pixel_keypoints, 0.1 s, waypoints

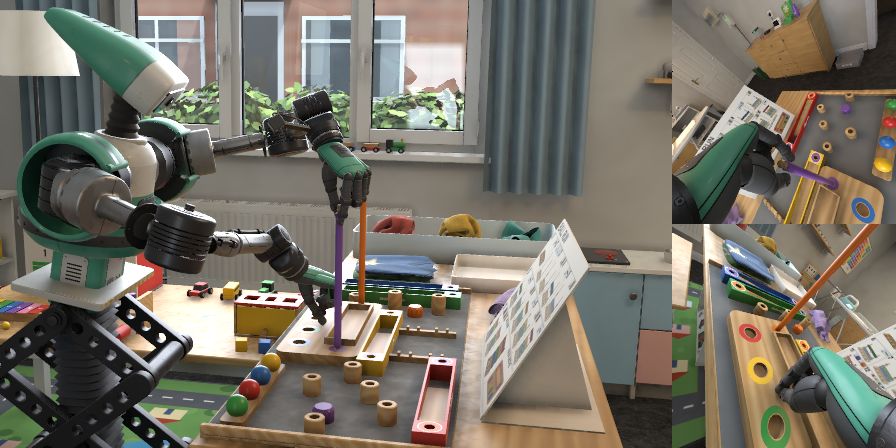R -31 197 1674, 11 96 26, 80 -24 56, 0, tips 8 46 123, 18 48 125, 7 43 74, -10 41 66, -22 39 60. L 9 -15 1483, -2 98 19, -66 -15 73, 3, tips 6 -33 125, 25 -58 126, 6 -45 69, -10 -42 62, -22 -40 56. Base. Camera 549, 1 -98 -19

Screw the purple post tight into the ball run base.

R478561500481644500488639500t507496502i499503501m500500499r500500500l500500500 L505391500499485501510489498t512504500i490496500m500500499l500500500 B500500500
